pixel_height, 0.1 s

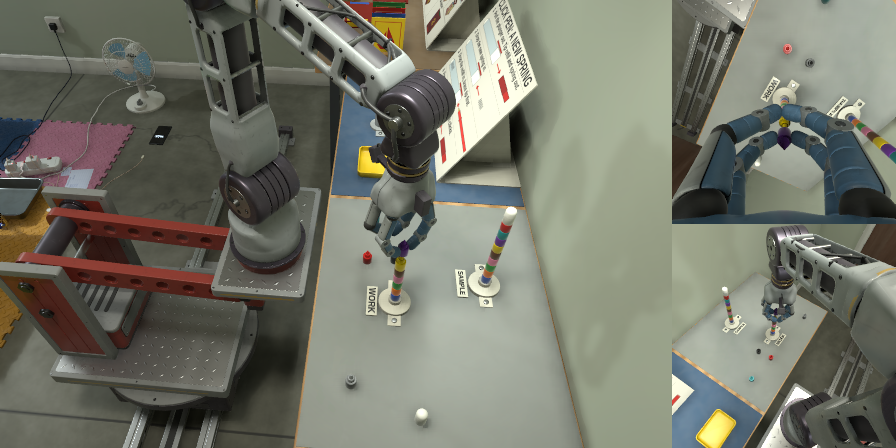R 101 604 523, 0 100 0, 87 0 50, 0, tips 18 -9 144, 18 5 142, -18 14 145, -18 -14 146. Camera 771, 0 74 68, 100 0 0

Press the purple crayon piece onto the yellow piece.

R396240161t500501499i500499499m500489496r500511496
